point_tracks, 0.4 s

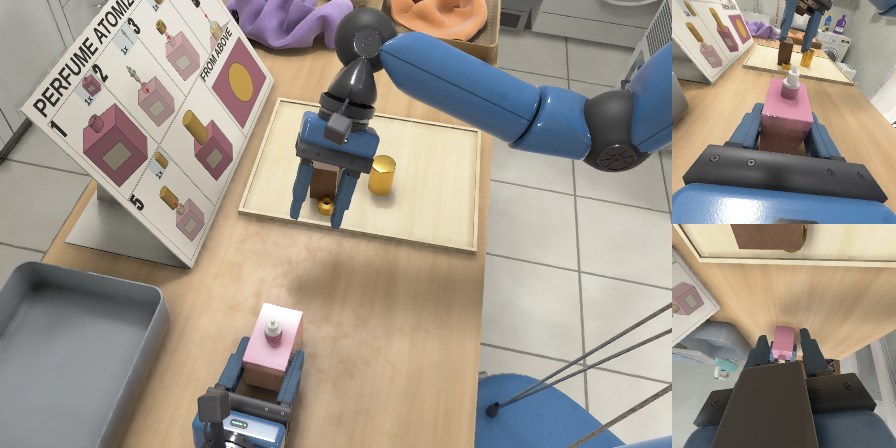R -26 -15 758, -27 90 35, 96 22 18, 45. L -79 162 698, 22 -60 76, 97 22 -11, 56. Base. Camera 703, 5 -60 -80
0: (340.8, 123.8, 0.716)
1: (291.7, 205.7, 0.752)
2: (339.1, 216.8, 0.764)
10: (233.9, 446.3, 0.606)
11: (299.9, 364.7, 0.694)
12: (239.4, 349.1, 0.702)
base: (0.000, 0.000, 0.000)

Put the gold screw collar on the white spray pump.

0: (336.2, 124.9, 0.723)
1: (296.3, 199.7, 0.788)
2: (342.7, 207.3, 0.795)
10: (234.0, 446.2, 0.606)
11: (297.6, 364.1, 0.694)
12: (241.9, 349.7, 0.702)
